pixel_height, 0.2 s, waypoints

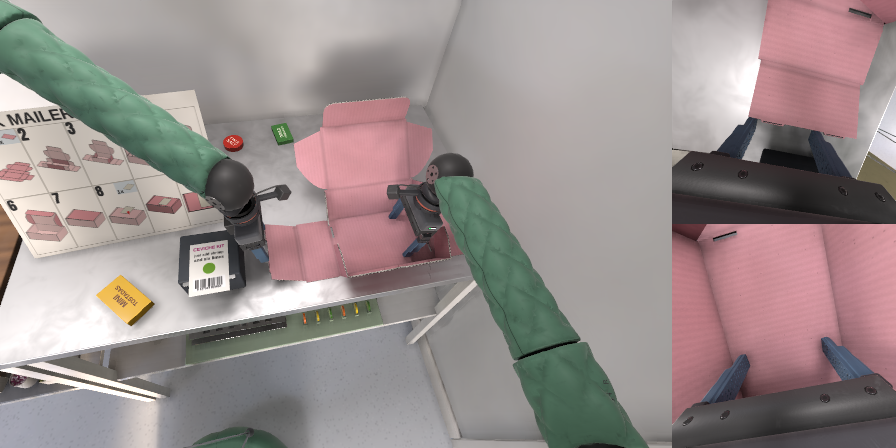R 201 672 417, -24 97 -5, -22 0 98, 100. L -128 651 369, 15 99 3, 22 0 -98, 72. Base. Camera 689, 5 84 55, 100 -6 0

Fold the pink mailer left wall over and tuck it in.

R397236004499500501500 L264238049505500474500 B500500500
